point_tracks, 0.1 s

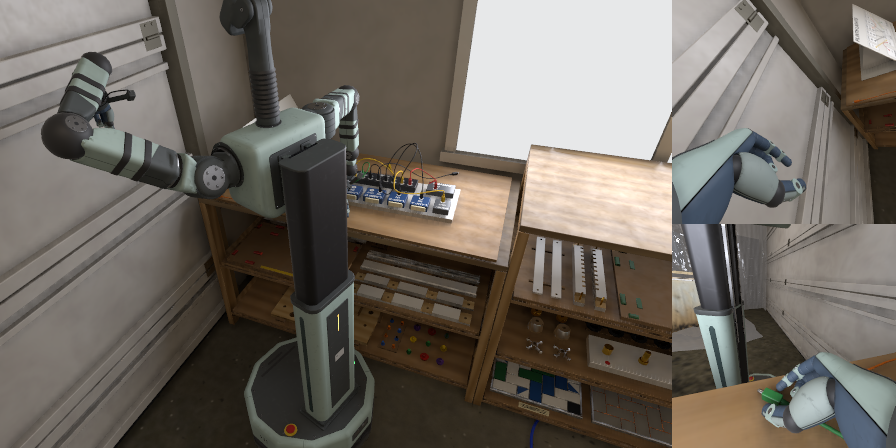R 26 -31 1703, 32 94 -8, -89 28 -35, 12, tips 13 22 104, 13 56 105, 6 36 62, -8 34 55. L -627 -254 1231, 3 81 59, 49 50 -72, 11, tips 13 -23 105, 13 -56 105, 5 -36 62, -8 -34 55. Base. Camera 996, -3 -81 -58
0: (331.6, 186.2, 1.713)
1: (345.2, 214.0, 1.709)
2: (338.0, 216.2, 1.698)
3: (0.013, 0.022, 0.104)
4: (0.013, 0.056, 0.105)
5: (0.006, 0.036, 0.062)
6: (-0.008, 0.034, 0.055)
10: (97.0, 90.3, 1.160)
11: (112.5, 134.4, 1.220)
12: (111.1, 130.5, 1.242)
13: (0.013, -0.023, 0.105)
14: (0.013, -0.056, 0.105)
15: (0.005, -0.036, 0.062)
16: (-0.008, -0.034, 0.055)
base: (0.000, 0.000, 0.000)

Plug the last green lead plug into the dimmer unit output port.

0: (331.9, 187.5, 1.714)
1: (345.5, 215.3, 1.711)
2: (338.3, 217.5, 1.700)
4: (0.012, 0.056, 0.105)
10: (96.8, 90.4, 1.161)
11: (112.3, 134.5, 1.220)
12: (111.0, 130.6, 1.242)
13: (0.014, -0.022, 0.104)
